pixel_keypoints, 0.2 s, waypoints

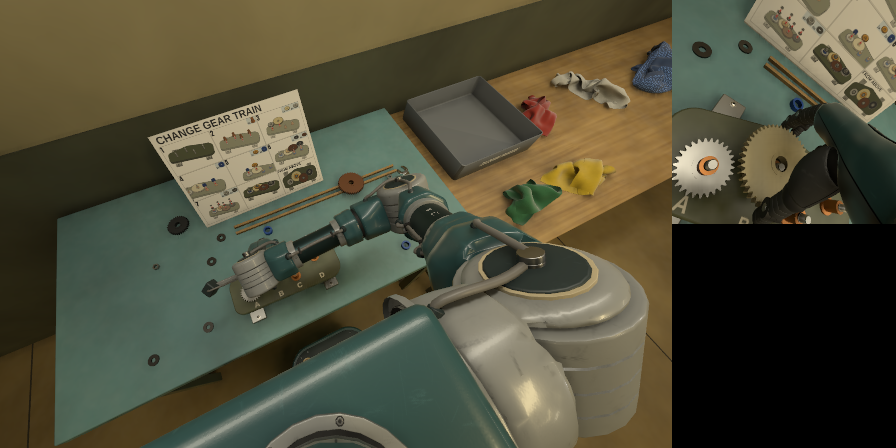R -186 118 714, 9 51 85, -36 -78 51, 95, tips 15 -10 124, 24 100 126, 6 101 126, -10 43 56, -22 42 51. Base. Camera 1615, 0 -44 -90

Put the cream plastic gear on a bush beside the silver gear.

R417535504437587509428540498t499510502i500496501m500495500r500499500l501500500 B500500500
